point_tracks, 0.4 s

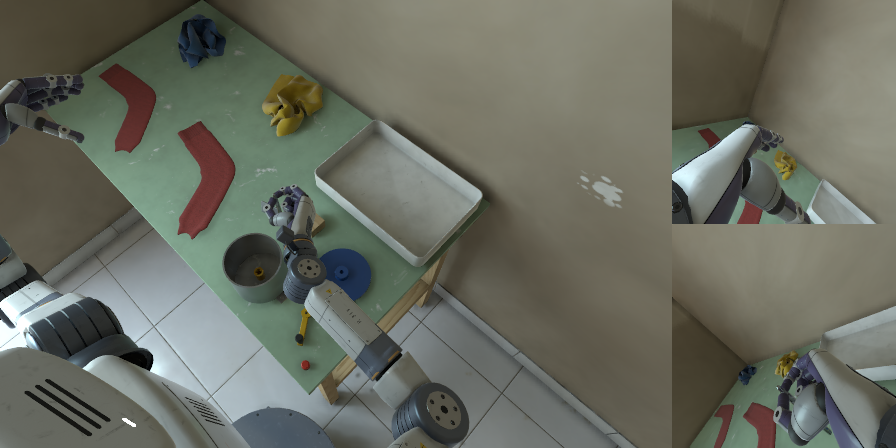R -135 -60 967, -73 -43 54, 65 -68 33, 0, tips 17 37 105, 19 52 108, 7 45 63, -10 41 57, -22 42 52. L -440 -196 763, 86 -1 50, 23 90 -37, 96, tips 15 12 123, 21 -106 124, 4 -106 125, -13 -107 122, -28 -104 102. Camera 1064, -5 -47 -88
0: (310.9, 218.5, 0.903)
1: (268.6, 198.0, 0.964)
2: (275.1, 191.8, 0.971)
3: (0.017, 0.037, 0.105)
4: (0.019, 0.052, 0.108)
5: (0.007, 0.045, 0.063)
6: (-0.010, 0.041, 0.057)
7: (-0.022, 0.042, 0.052)
10: (-14.6, 98.2, 0.702)
11: (75.0, 135.5, 0.741)
12: (73.9, 80.4, 0.784)
13: (0.015, 0.012, 0.123)
14: (0.021, -0.106, 0.124)
15: (0.004, -0.106, 0.125)
16: (-0.013, -0.107, 0.122)
17: (-0.028, -0.104, 0.102)

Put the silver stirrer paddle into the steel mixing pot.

0: (288.5, 240.0, 0.886)
1: (241.3, 225.2, 0.940)
2: (246.9, 217.8, 0.947)
3: (0.019, 0.044, 0.102)
4: (0.020, 0.044, 0.103)
6: (-0.011, 0.042, 0.056)
7: (-0.021, 0.041, 0.052)
10: (-14.6, 98.2, 0.702)
11: (75.0, 135.5, 0.741)
12: (73.9, 80.5, 0.785)
